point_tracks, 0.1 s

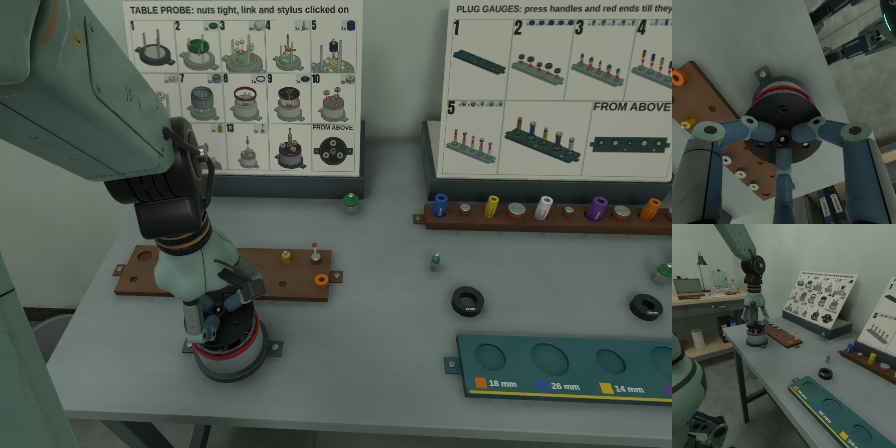R -157 120 576, 5 71 70, -89 35 -30, 18, tips 0 -19 132, 15 9 131, -14 8 131. Base. Camera 1467, -2 -69 -72
0: (192.0, 253.5, 0.492)
1: (230.9, 307.3, 0.582)
2: (202.9, 319.3, 0.570)
3: (0.000, -0.019, 0.132)
4: (0.015, 0.009, 0.131)
5: (-0.014, 0.008, 0.131)
base: (0.000, 0.000, 0.000)

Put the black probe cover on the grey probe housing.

0: (192.6, 255.4, 0.495)
1: (225.9, 310.8, 0.583)
2: (208.7, 318.2, 0.575)
3: (0.000, -0.004, 0.122)
4: (-0.003, -0.005, 0.115)
5: (0.004, -0.002, 0.117)
